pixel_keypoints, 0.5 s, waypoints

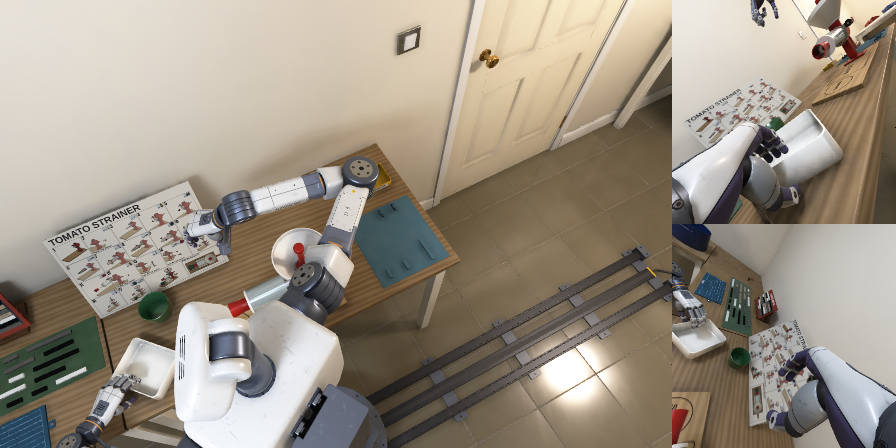R -358 52 1250, -10 45 89, -99 -11 -5, 51, tips 15 14 124, 23 80 126, 6 80 125, -10 40 66, -21 39 60. L -633 522 1407, 22 2 98, -22 97 3, 49, tips 15 -16 124, 21 -79 125, 4 -81 125, -12 -79 122, -28 -80 109. Base. Camera 2270, -7 -50 -86

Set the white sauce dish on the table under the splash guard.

R364497500386528500357524500t500500500i500500500m500501500r500500500l501500499 L272768503297759502301735503t501493500i500508499m500508499r500507500l500506500 B500500500
